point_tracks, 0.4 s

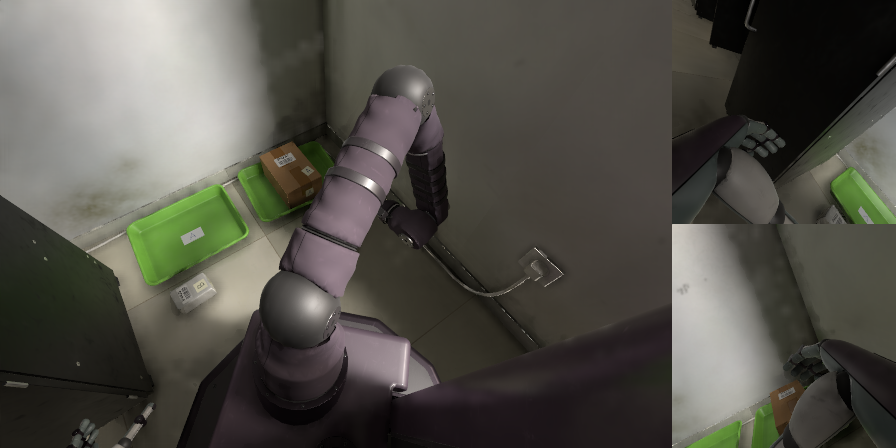R -1 -82 894, -89 5 46, 8 -96 26, 114, tips 15 -24 137, 21 109 141, 4 109 141, -13 110 136, -28 111 118. L -429 383 630, -14 -51 85, 96 -28 -1, 114, tips 15 24 137, 21 -109 141, 4 -109 141, -13 -110 136, -28 -111 118. Camera 1046, 0 -52 -85
0: (375.1, 189.4, 0.840)
1: (332.5, 216.5, 0.877)
2: (336.4, 171.4, 0.912)
3: (0.015, -0.024, 0.137)
4: (0.021, 0.109, 0.141)
5: (0.004, 0.109, 0.141)
6: (-0.013, 0.110, 0.136)
7: (-0.028, 0.111, 0.118)
10: (85.0, 492.0, 0.529)
11: (149.2, 408.0, 0.629)
12: (84.5, 426.7, 0.631)
13: (0.015, 0.024, 0.137)
14: (0.021, -0.109, 0.141)
15: (0.004, -0.109, 0.141)
16: (-0.013, -0.110, 0.136)
17: (-0.028, -0.111, 0.118)

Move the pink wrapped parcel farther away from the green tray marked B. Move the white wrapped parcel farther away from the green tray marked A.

0: (374.8, 191.5, 0.847)
1: (332.6, 218.4, 0.885)
2: (336.4, 173.5, 0.919)
10: (88.9, 490.9, 0.537)
11: (151.6, 408.1, 0.638)
12: (87.7, 426.6, 0.639)
